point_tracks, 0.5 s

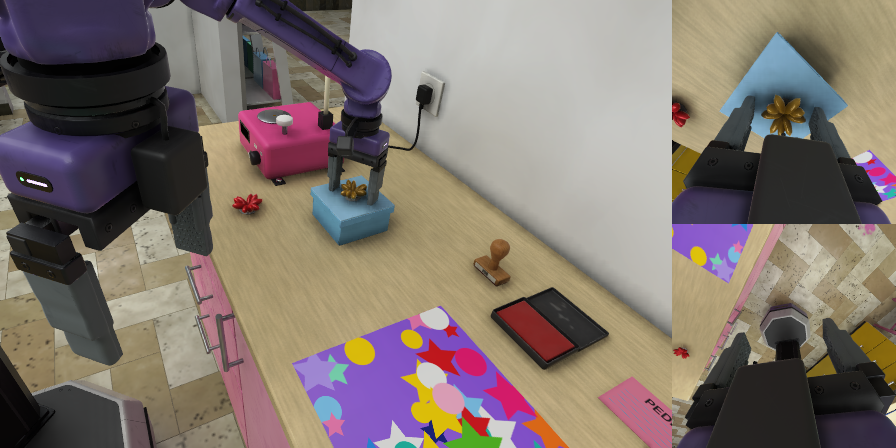R -127 40 294, -7 79 60, -30 56 -77, 94. L 33 -65 814, -7 80 60, 87 34 -36, 71. Camera 517, 7 -79 -60
0: (103.8, 114.4, 0.222)
1: (195.2, 232.8, 0.338)
2: (86.7, 346.6, 0.250)
10: (359.1, 129.7, 0.742)
11: (374.3, 196.5, 0.798)
12: (331.6, 181.2, 0.830)

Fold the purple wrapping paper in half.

0: (104.0, 114.3, 0.222)
1: (195.3, 232.7, 0.338)
2: (86.9, 346.5, 0.250)
10: (360.4, 116.5, 0.727)
11: (376.7, 185.8, 0.782)
12: (331.6, 170.0, 0.816)
